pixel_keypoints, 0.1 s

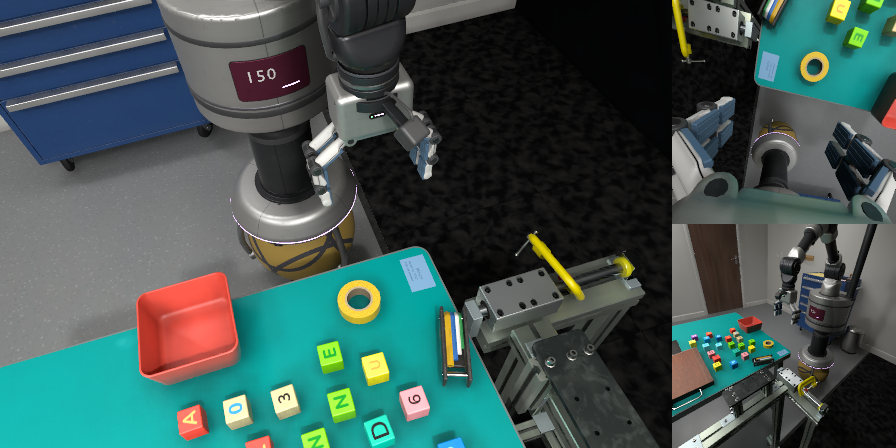R 48 -58 649, 8 61 79, -96 27 -11, 120. Camera 1405, -8 -61 -79

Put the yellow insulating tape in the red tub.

R533346529
